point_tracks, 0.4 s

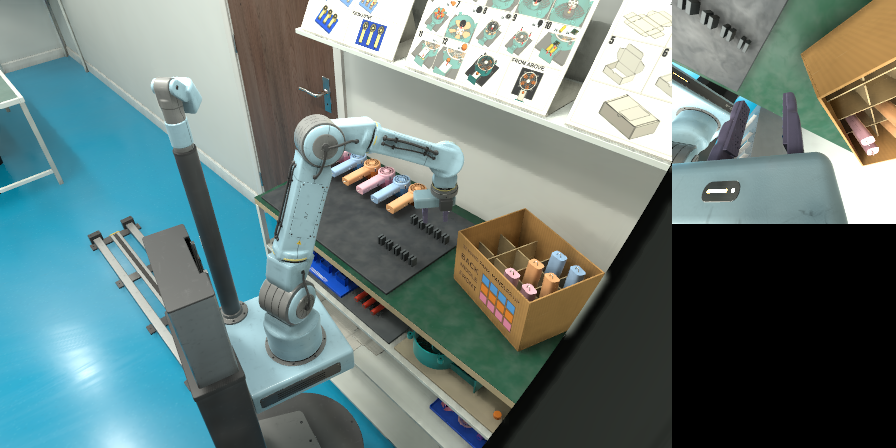R 288 -19 1386, 11 72 68, 99 -7 -8, 41. Base. Camera 1085, -7 -78 -63
0: (443.6, 181.3, 1.304)
1: (430.5, 216.8, 1.389)
2: (453.5, 215.2, 1.384)
base: (0.000, 0.000, 0.000)

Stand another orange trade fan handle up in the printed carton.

0: (411.9, 163.5, 1.403)
1: (404.7, 204.0, 1.462)
2: (422.6, 196.6, 1.481)
